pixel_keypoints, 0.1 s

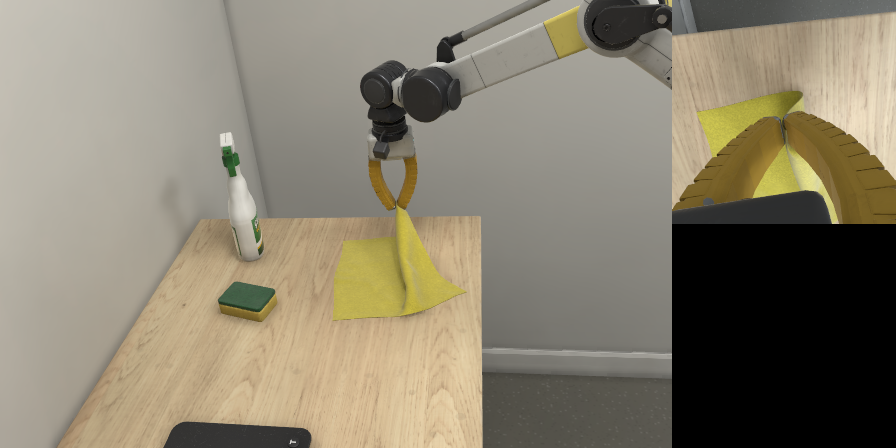R 123 -37 1373, 12 84 53, 99 -6 -13, 2. Camera 792, -12 -84 -53

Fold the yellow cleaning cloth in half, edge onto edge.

R538401513537479512550478512
